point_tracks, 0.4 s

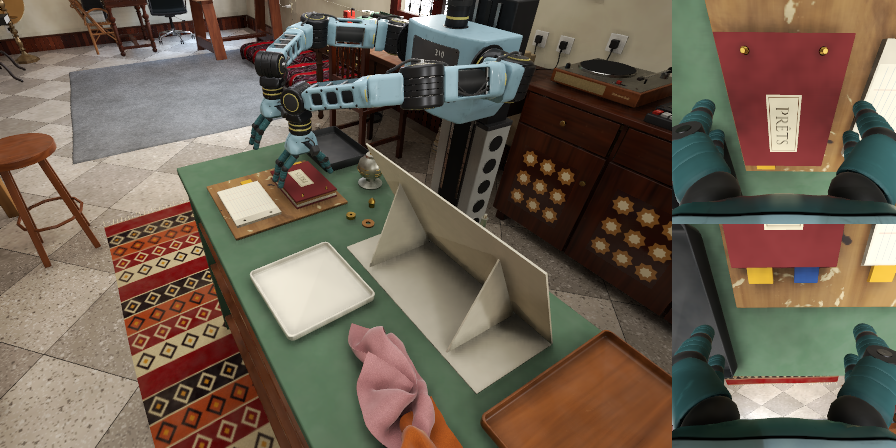R -178 -260 1182, 0 78 62, -87 31 -39, 112, tips 19 -77 124, 19 77 124, -19 77 124, -19 -77 125. L -92 -137 1087, 0 78 62, -87 31 -39, 112, tips 19 77 124, 19 -77 125, -19 -77 125, -19 76 125. Base. Camera 621, 0 -78 -62
0: (273.1, 99.9, 1.107)
1: (296.4, 133.7, 1.208)
2: (256.6, 143.2, 1.156)
3: (0.019, -0.077, 0.124)
4: (0.019, 0.077, 0.124)
5: (-0.019, 0.077, 0.124)
6: (-0.019, -0.077, 0.125)
10: (299.7, 135.0, 1.012)
11: (280.7, 180.7, 1.061)
12: (322.8, 168.4, 1.112)
13: (0.019, 0.077, 0.124)
14: (0.019, -0.077, 0.125)
15: (-0.019, -0.077, 0.125)
16: (-0.019, 0.076, 0.125)
base: (0.000, 0.000, 0.000)

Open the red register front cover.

0: (273.0, 100.0, 1.107)
1: (296.4, 133.7, 1.208)
2: (256.6, 143.3, 1.156)
6: (-0.019, -0.077, 0.124)
10: (300.6, 143.1, 1.028)
11: (281.8, 187.8, 1.076)
12: (323.2, 175.4, 1.128)
13: (0.019, 0.076, 0.124)
16: (-0.019, 0.077, 0.124)
